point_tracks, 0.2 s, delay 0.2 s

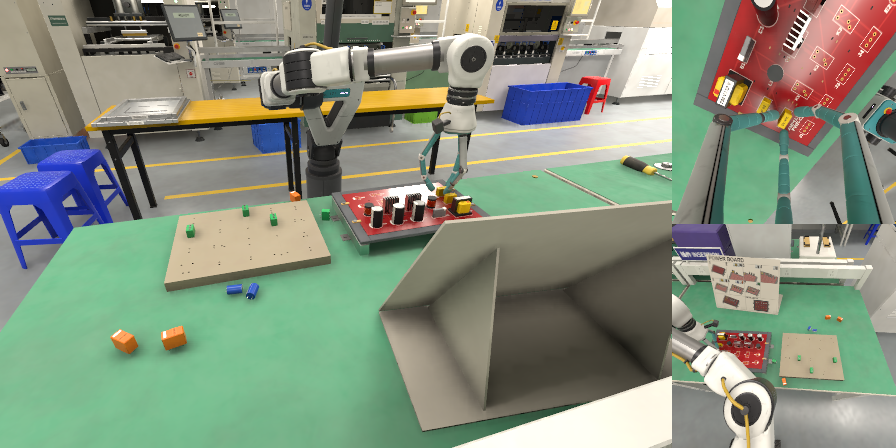R 262 -88 830, -1 84 55, -26 -53 81, 29, tips 0 -15 199, 21 12 199, -21 12 200. Base. Camera 398, 0 -85 -53
0: (451.6, 139.3, 0.765)
1: (447.3, 191.6, 0.811)
2: (436.8, 182.6, 0.850)
3: (0.000, -0.015, 0.199)
4: (0.021, 0.012, 0.199)
5: (-0.021, 0.012, 0.200)
base: (0.000, 0.000, 0.000)

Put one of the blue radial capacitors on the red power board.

0: (448.6, 117.9, 0.737)
1: (447.6, 175.9, 0.771)
2: (430.7, 162.6, 0.834)
3: (0.000, -0.035, 0.199)
4: (0.030, 0.018, 0.199)
5: (-0.031, 0.018, 0.200)
